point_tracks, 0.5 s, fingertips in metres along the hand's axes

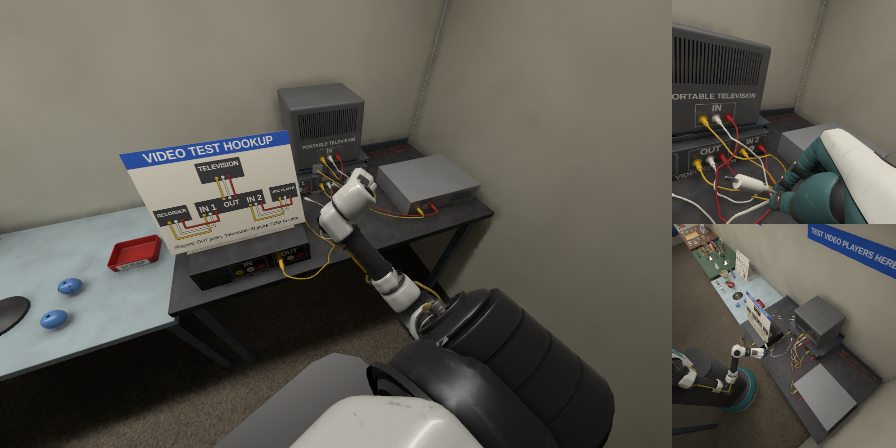R 38 -104 693, -23 21 95, 53 -79 31, 0, tips 15 42 126, 16 55 127, 6 45 63, -10 43 56, -22 42 51. Base. Head -38 45. Camera 669, 1 -69 -73
0: (360.6, 173.0, 0.579)
1: (345.7, 191.8, 0.690)
2: (349.0, 187.0, 0.696)
3 thumb: (0.015, 0.042, 0.126)
4 index: (0.016, 0.055, 0.127)
5 middle: (0.006, 0.045, 0.063)
6 ring: (-0.010, 0.043, 0.056)
7 little: (-0.022, 0.042, 0.051)
base: (0.000, 0.000, 0.000)
head: (-0.667, 0.790)

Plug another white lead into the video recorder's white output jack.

0: (375.2, 184.7, 0.540)
1: (365.0, 203.6, 0.654)
2: (368.5, 198.0, 0.659)
3 thumb: (0.017, 0.063, 0.118)
4 index: (0.020, 0.032, 0.117)
6 ring: (-0.010, 0.042, 0.056)
7 little: (-0.021, 0.041, 0.052)
